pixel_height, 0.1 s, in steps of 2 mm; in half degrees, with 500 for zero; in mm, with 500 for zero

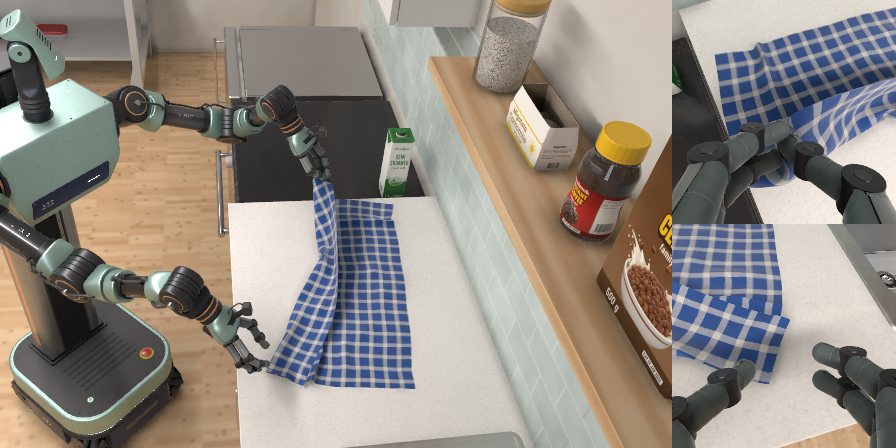R -55 1200 862, 71 70 -13, -6 -13 -99, 42, tips 0 -30 145, 12 29 146, -12 29 146. L 64 1139 1415, 55 81 -20, -35 0 -94, 0, tips 0 5 145, 12 -4 147, -12 -7 145. Camera 2194, 6 68 73, 100 -9 0

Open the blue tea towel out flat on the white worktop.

R261353497500500500499t500500500i500500500m500500500 L308174525501502503501t500470479i500526485m500521489
